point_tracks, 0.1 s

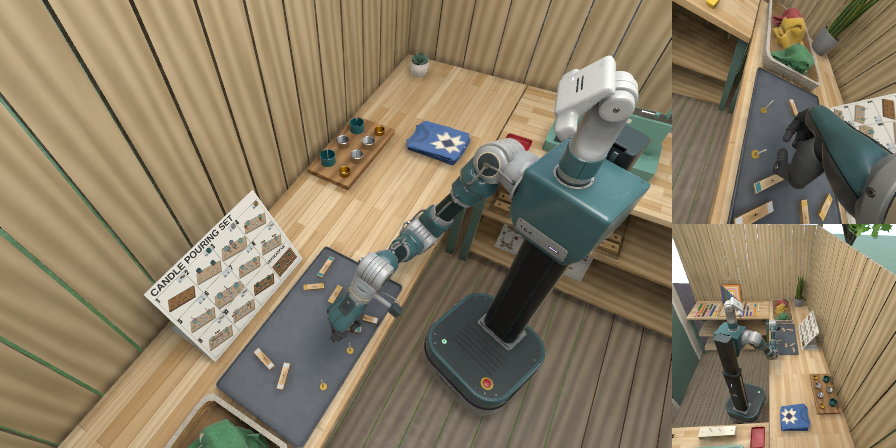R 32 293 1125, 7 61 79, -81 50 -31, 4, tips 18 33 106, 18 61 108, 6 43 74, -10 40 66, -21 39 59. Base. Camera 1187, -6 -61 -79
0: (344.5, 312.5, 1.030)
1: (350.5, 329.5, 1.129)
2: (343.4, 334.7, 1.121)
3: (0.018, 0.033, 0.106)
4: (0.018, 0.061, 0.108)
5: (0.006, 0.043, 0.074)
6: (-0.010, 0.040, 0.066)
7: (-0.021, 0.039, 0.059)
base: (0.000, 0.000, 0.000)

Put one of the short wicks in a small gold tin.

0: (344.7, 316.0, 1.035)
1: (350.6, 332.9, 1.133)
2: (343.4, 338.1, 1.126)
3: (0.017, 0.033, 0.106)
